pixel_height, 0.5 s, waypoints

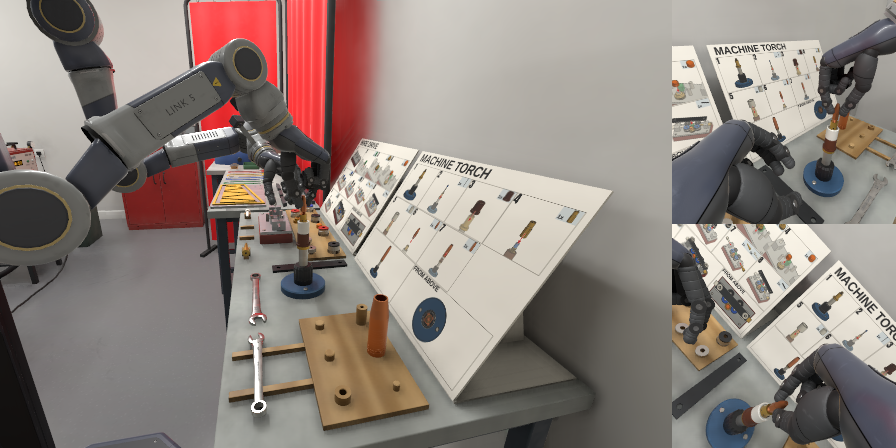R -55 145 572, -1 100 1, 86 0 51, 0, tips 11 37 124, 17 56 125, 6 45 72, -10 41 65, -21 40 58. L -120 177 707, 3 74 -67, -96 20 18, 25, tips 15 -27 124, 23 -67 126, 6 -67 126, -10 -40 66, -21 -40 59. Base. Camera 328, 1 32 95, 100 -4 0

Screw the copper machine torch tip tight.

R302199183500500500506t503495499i498506500m500500499r500500500l500500500 L280197151t500501500r500500500l500500500 B500500500
